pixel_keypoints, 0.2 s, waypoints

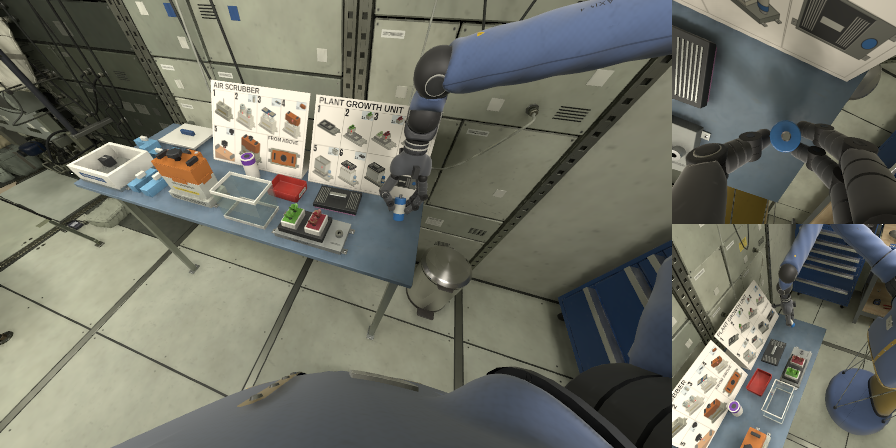R 203 -60 705, -2 74 67, 100 -1 4, 26, tips 0 -26 177, 15 25 178, -15 20 178. Camera 575, 0 -64 -77

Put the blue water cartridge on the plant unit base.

R566419544555473517564473515t500504499i500497499m500498499
